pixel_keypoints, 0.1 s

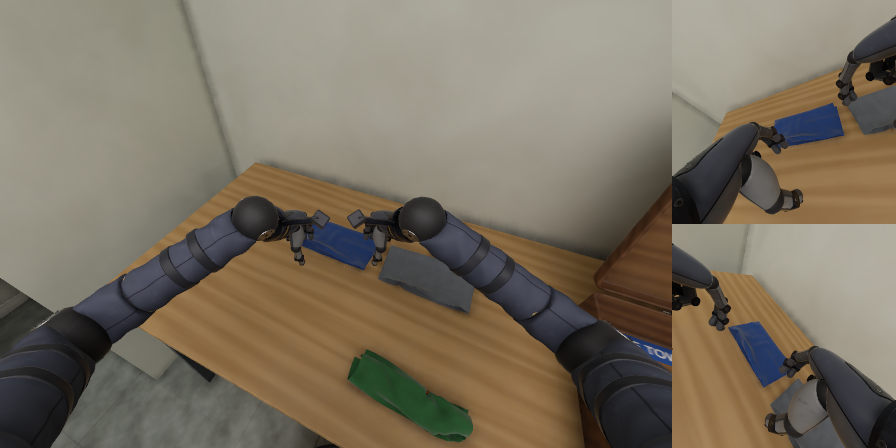R 87 55 650, -15 71 69, -7 -71 70, 62, tips 15 8 124, 23 85 126, 6 85 125, -10 40 66, -21 39 60. L -75 55 651, 15 71 69, -10 70 -70, 62, tips 15 -8 124, 24 -85 125, 6 -85 125, -9 -40 66, -21 -39 60. Base. Head 0 45. Camera 687, 0 -71 -71

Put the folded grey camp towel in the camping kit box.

R549477499538554499533514499t500500500i500500500m500500500r500500500l500500500 L454477499464556495471512503t500500500i500499500m500500500r499500499l500500500 B513499435
